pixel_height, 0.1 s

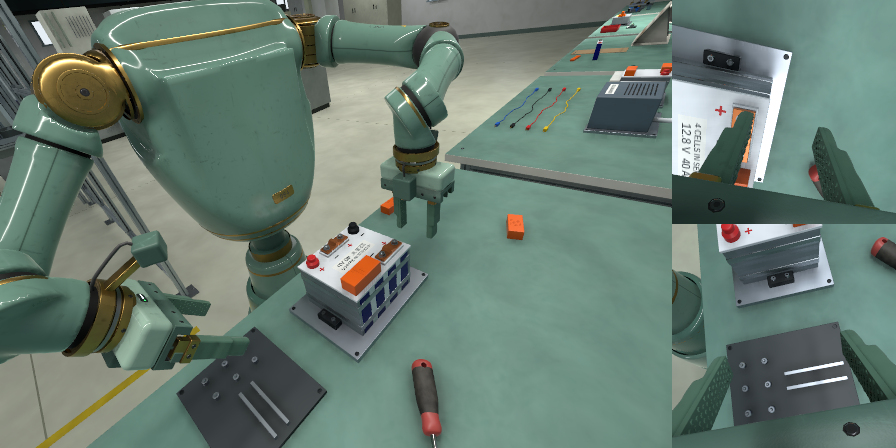R -206 307 247, 41 79 46, 74 0 -67, 90. L 97 332 446, 0 100 -1, 73 -1 -68, 50. Base. Camera 504, -9 57 82, 99 15 0

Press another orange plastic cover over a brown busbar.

R216324196 L432215171501500499504
